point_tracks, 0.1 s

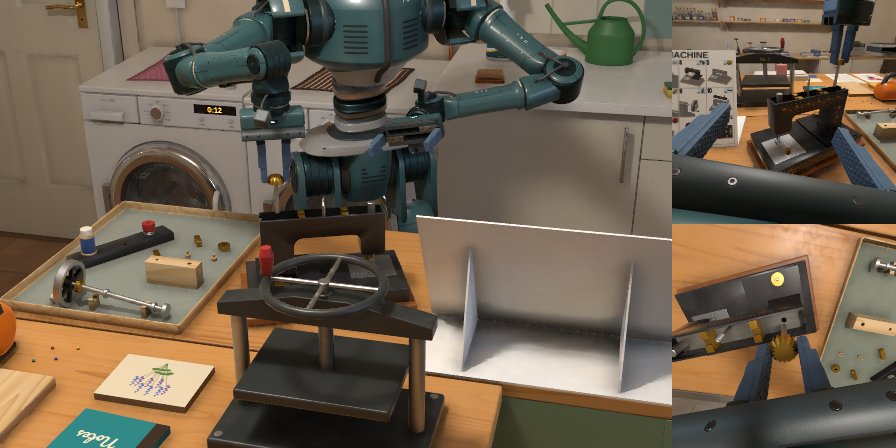R -109 -89 1711, 3 91 41, -99 7 -9, 28. L 129 -153 1909, -37 45 -81, -90 6 44, 110. Base. Camera 888, -3 -91 -42
0: (270.6, 109.4, 1.661)
1: (287.7, 172.6, 1.713)
2: (260.7, 174.4, 1.709)
10: (417.2, 124.7, 2.006)
11: (369.7, 149.6, 1.937)
12: (429.6, 143.6, 1.880)
base: (0.000, 0.000, 0.000)

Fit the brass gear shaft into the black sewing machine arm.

0: (270.7, 111.6, 1.663)
1: (280.0, 175.2, 1.714)
2: (268.7, 175.9, 1.712)
10: (417.3, 124.8, 2.006)
11: (369.8, 149.7, 1.937)
12: (429.8, 143.6, 1.880)
